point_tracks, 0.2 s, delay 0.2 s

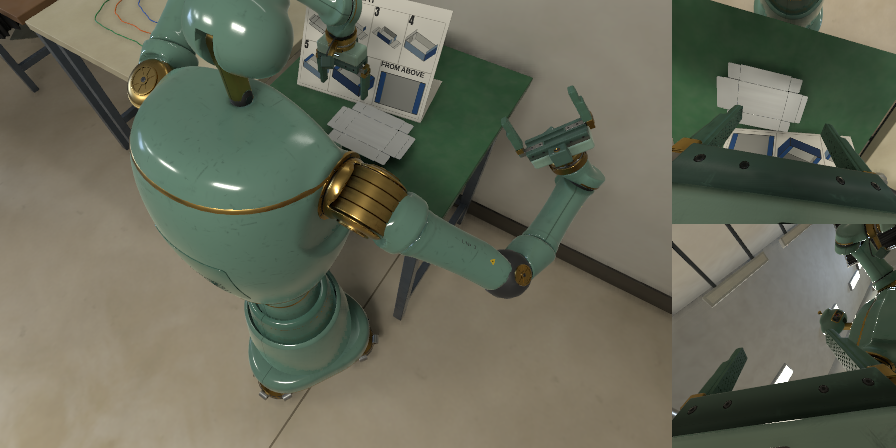R 377 -213 782, -66 -57 -49, -73 30 62, 110. L 19 -346 1046, 6 50 86, -82 -47 32, 110. Base. Camera 942, -6 -50 -86
0: (562.2, 151.0, 0.841)
1: (574.8, 91.7, 0.741)
2: (503.2, 124.5, 0.822)
10: (340.7, 42.3, 0.942)
11: (321.7, 75.0, 1.067)
12: (364.8, 93.8, 1.025)
base: (0.000, 0.000, 0.000)

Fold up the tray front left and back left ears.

0: (511.8, 113.3, 0.882)
1: (469.8, 69.6, 0.834)
2: (447.4, 113.9, 0.950)
10: (340.4, 42.3, 0.943)
11: (321.5, 75.0, 1.068)
12: (364.6, 93.8, 1.025)
